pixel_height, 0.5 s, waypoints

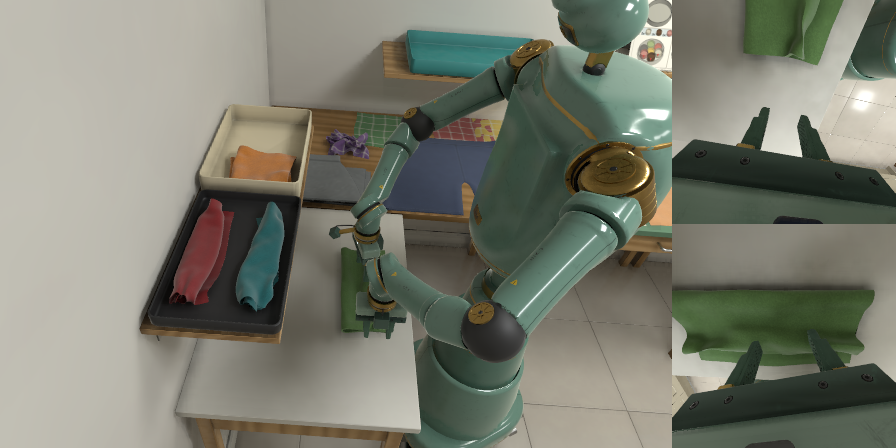R 130 967 870, 3 100 -3, -21 4 98, 64. L 147 919 627, 3 100 0, 100 -3 -5, 41. Base. Camera 1028, 4 68 73, 100 -5 0

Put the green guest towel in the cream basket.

R362276042503525504500 L376335114500500503500 B500500500
